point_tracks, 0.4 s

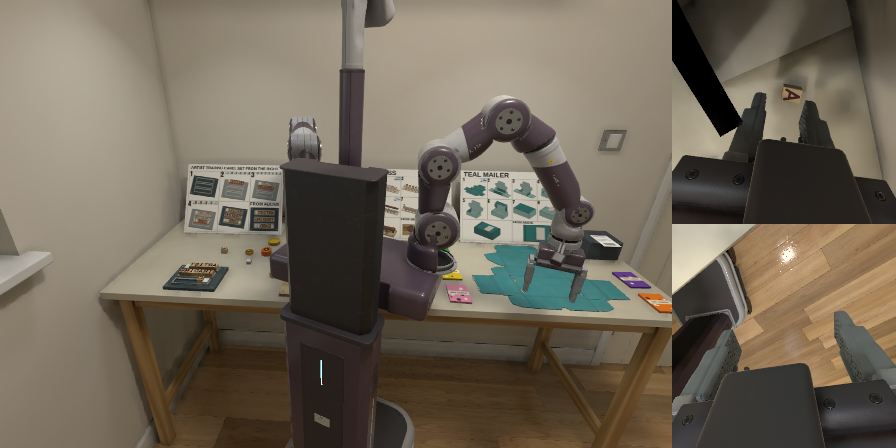R 545 170 917, -1 91 41, 90 19 -40, 94. L -182 -41 1585, -21 83 52, 57 -32 75, 35. Base. Camera 674, 1 -91 -41
0: (560.7, 248.1, 0.867)
1: (523.4, 283.7, 0.940)
2: (573.9, 295.4, 0.895)
10: (298.0, 190.0, 1.523)
11: (297.9, 211.9, 1.606)
12: (289.6, 215.7, 1.565)
base: (0.000, 0.000, 0.000)

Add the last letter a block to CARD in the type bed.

0: (560.7, 248.2, 0.867)
1: (523.4, 283.7, 0.939)
2: (573.9, 295.5, 0.894)
10: (298.5, 190.2, 1.532)
11: (298.5, 211.8, 1.616)
12: (290.2, 215.6, 1.575)
